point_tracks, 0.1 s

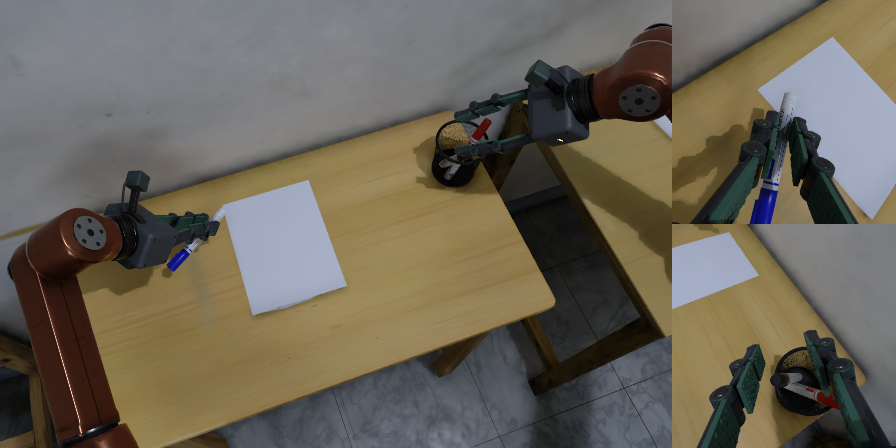R 215 -148 898, -65 11 75, 3 -99 16, 46. L -227 2 953, 42 -9 90, 81 49 -33, 14. Camera 935, -1 -43 -90
0: (537.2, 112.1, 0.808)
1: (468.7, 150.9, 0.893)
2: (468.3, 111.6, 0.904)
10: (152.0, 231.2, 0.844)
11: (209.4, 229.0, 0.947)
12: (195.0, 219.2, 0.958)

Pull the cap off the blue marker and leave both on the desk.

0: (526.9, 124.5, 0.796)
1: (454.5, 157.4, 0.878)
2: (461.1, 119.7, 0.894)
10: (183.5, 214.8, 0.838)
11: (236.6, 209.8, 0.941)
12: (227.2, 206.5, 0.949)
